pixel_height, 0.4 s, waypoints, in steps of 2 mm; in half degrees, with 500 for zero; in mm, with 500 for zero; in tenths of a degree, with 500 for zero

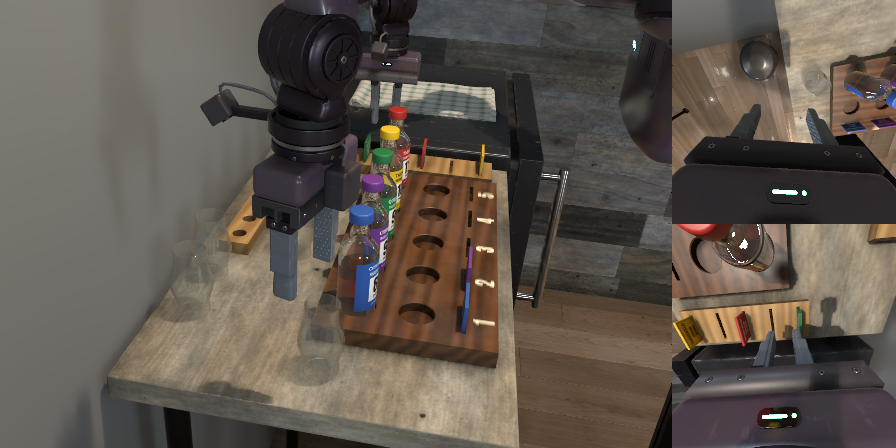R 108 448 1214, 0 100 0, -98 0 19, 24. L -14 357 555, 0 100 0, 45 0 89, 66. Base. Camera 1414, 2 49 87, 100 -4 0

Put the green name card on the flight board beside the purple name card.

R367128468500500501500 L304265528500500500500 B500500500
